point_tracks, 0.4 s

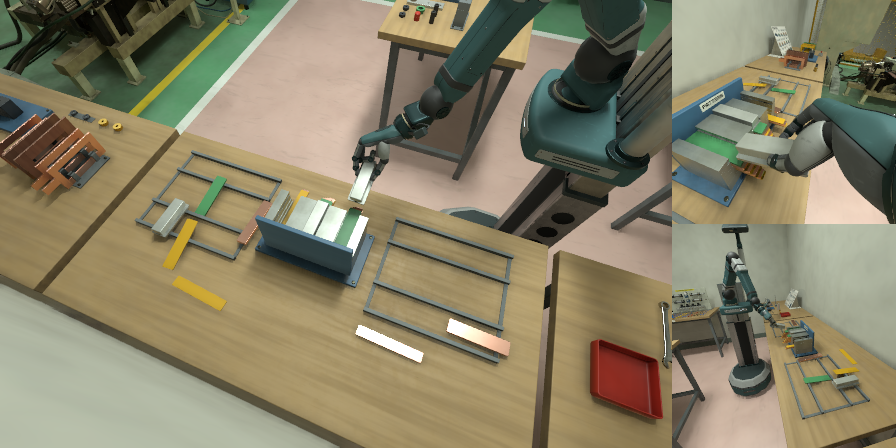R 77 -132 848, -22 87 45, -92 -33 20, 15, tips 15 26 124, 15 67 125, 7 45 63. Base. Camera 842, -1 -50 -87
0: (377.2, 126.6, 0.795)
1: (370.8, 174.5, 0.845)
2: (358.4, 170.5, 0.852)
3: (0.015, 0.026, 0.124)
4: (0.015, 0.067, 0.125)
5: (0.007, 0.045, 0.063)
base: (0.000, 0.000, 0.000)

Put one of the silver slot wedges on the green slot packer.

0: (370.6, 132.7, 0.780)
1: (365.3, 179.1, 0.842)
2: (357.7, 177.3, 0.845)
3: (0.018, 0.049, 0.117)
4: (0.018, 0.046, 0.118)
